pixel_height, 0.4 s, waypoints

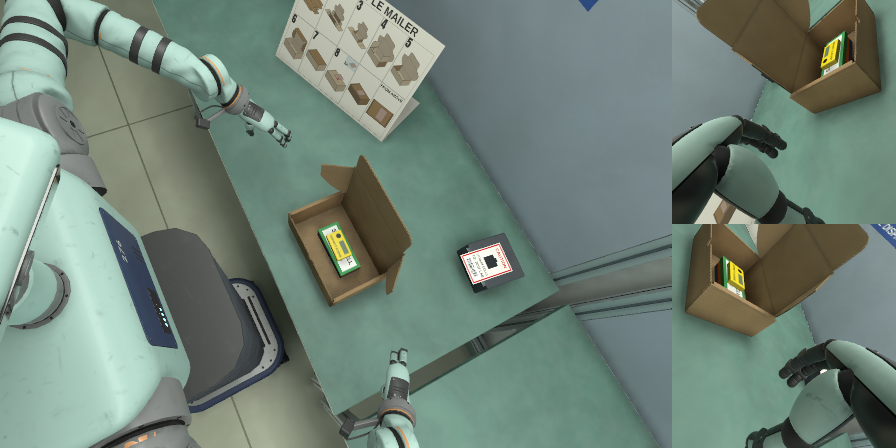R 216 832 -27, 16 98 8, 29 -13 95, 59, tips 13 4 104, 17 75 105, 4 75 105. L -61 834 504, 15 99 8, -95 12 30, 74, tips 12 4 105, 17 -83 106, 3 -83 105. Base. Camera 971, 12 94 33, 99 -12 0

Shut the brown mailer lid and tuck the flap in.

R390373140500500500501t500500500i500500500m500500500 L280144147503506497499t500500500m500499500 B500500500
